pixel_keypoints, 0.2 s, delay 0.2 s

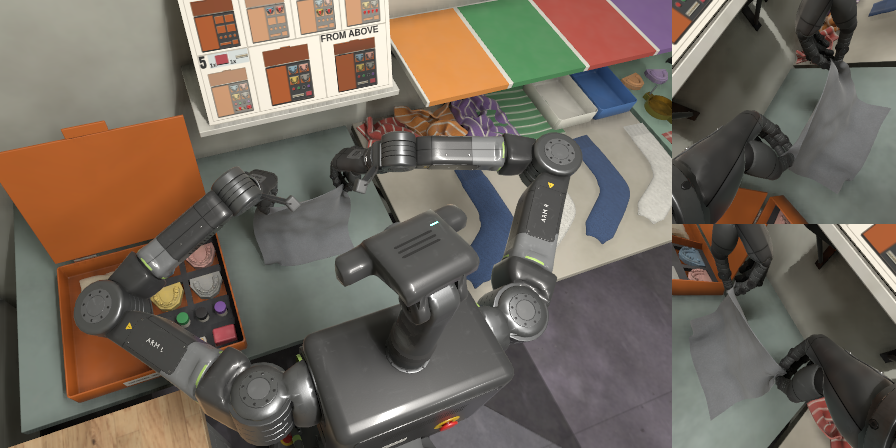R 21 -89 1137, -6 52 85, -80 -54 27, 0, tips 14 42 123, 21 56 125, 5 52 124, -13 51 122, -28 53 110. L -159 -39 1094, -7 53 85, -22 82 -53, 1, tips 16 -39 123, 21 -55 125, 4 -55 125, -12 -51 122, -28 -52 109. Base. Camera 1901, 7 -51 -86

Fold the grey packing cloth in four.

R507390528506441526499434525t502505498i500495498m500500500r500501500l500500500 L425419529427470529429463525t500494498i499505499m500502499r500499500l500499500 B500500500
